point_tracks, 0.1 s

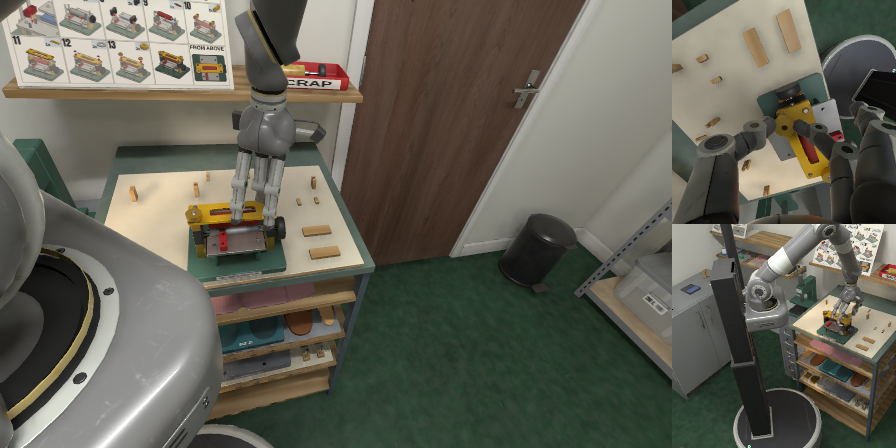R -138 -73 675, -13 74 66, -15 64 -75, 22, tips 0 -23 175, 30 95 176, 0 22 177, -30 98 175. Base. Camera 1374, 13 -74 -66
0: (267.8, 133.8, 0.595)
1: (270.9, 181.8, 0.690)
2: (264.6, 193.2, 0.659)
3: (0.000, -0.023, 0.175)
4: (0.030, 0.095, 0.176)
5: (0.000, 0.022, 0.177)
6: (-0.030, 0.098, 0.175)
base: (0.000, 0.000, 0.000)

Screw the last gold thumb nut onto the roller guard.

0: (267.8, 136.4, 0.599)
1: (269.8, 185.7, 0.688)
2: (265.7, 193.1, 0.668)
3: (0.000, -0.010, 0.171)
4: (0.030, 0.096, 0.176)
5: (0.000, 0.001, 0.169)
6: (-0.030, 0.099, 0.175)
